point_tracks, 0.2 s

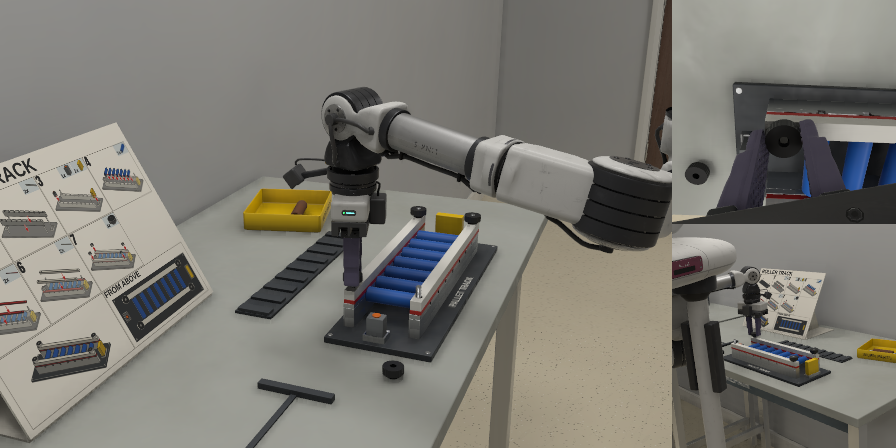R 24 67 1131, 1 94 33, 11 -33 94, 26. Base. Camera 1354, -1 -94 -34
0: (351.9, 189.1, 1.091)
1: (350.3, 277.8, 1.109)
2: (353.4, 264.8, 1.153)
base: (0.000, 0.000, 0.000)

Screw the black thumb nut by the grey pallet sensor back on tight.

0: (351.6, 191.5, 1.090)
1: (346.9, 275.8, 1.123)
2: (355.8, 271.2, 1.138)
